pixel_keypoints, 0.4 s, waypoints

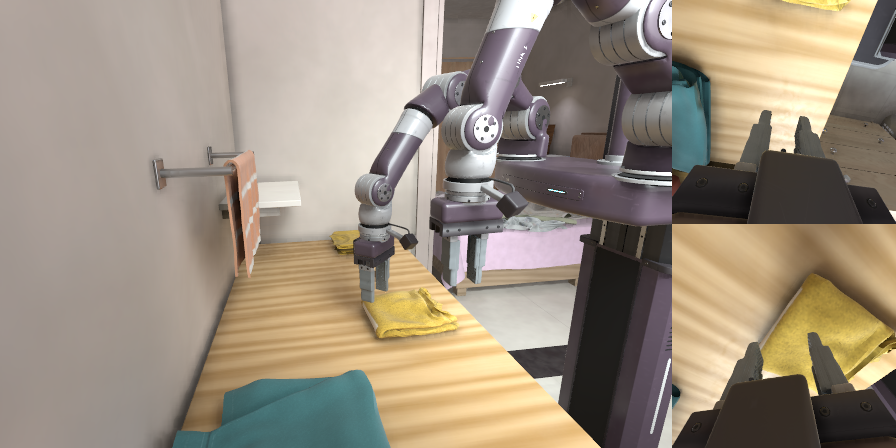R 86 146 794, 3 96 26, 57 -23 78, 54. L 199 80 568, 4 96 27, 99 -8 13, 30. Base. Camera 1212, -3 -96 -26

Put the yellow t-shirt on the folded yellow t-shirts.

R536527502522609523552598484 L629463501 B499500500
